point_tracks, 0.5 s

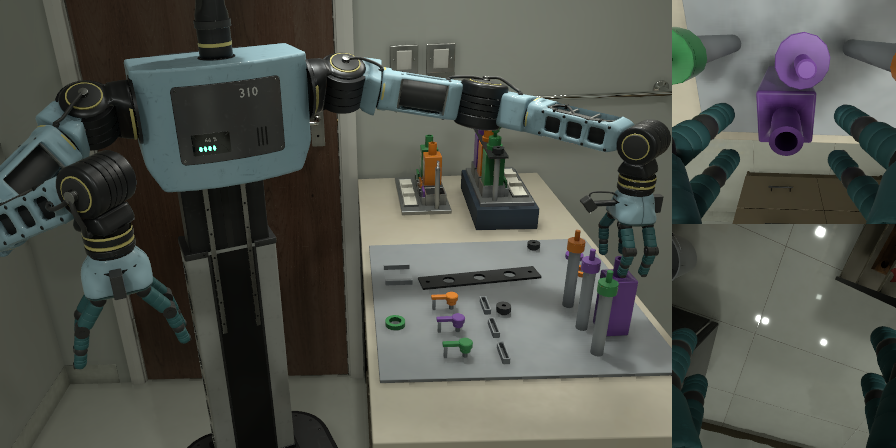R -272 152 815, 4 90 43, 93 -19 31, 112, tips 19 -66 131, 19 66 131, -19 66 131, -19 -66 131. L 524 63 1119, 4 91 42, -2 -42 91, 65, tips 18 41 131, 19 -41 131, -19 -41 131, -19 41 131. Base. Camera 720, -4 -90 -43
0: (112.9, 258.3, 0.764)
1: (78.0, 350.3, 0.794)
2: (180.6, 325.7, 0.835)
3: (0.019, -0.066, 0.131)
4: (0.019, 0.066, 0.131)
5: (-0.019, 0.066, 0.131)
6: (-0.019, -0.066, 0.131)
10: (632.7, 196.6, 1.069)
11: (611.9, 246.7, 1.158)
12: (632.5, 268.8, 1.081)
13: (0.018, 0.041, 0.131)
14: (0.019, -0.041, 0.131)
15: (-0.019, -0.041, 0.131)
16: (-0.019, 0.041, 0.131)
base: (0.000, 0.000, 0.000)

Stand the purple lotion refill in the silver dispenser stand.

0: (112.6, 258.5, 0.764)
1: (77.9, 350.4, 0.794)
2: (180.5, 325.8, 0.835)
10: (631.4, 203.7, 1.075)
11: (611.1, 253.3, 1.163)
12: (630.9, 275.0, 1.088)
13: (0.018, 0.040, 0.131)
14: (0.019, -0.040, 0.131)
15: (-0.019, -0.040, 0.131)
16: (-0.019, 0.040, 0.131)
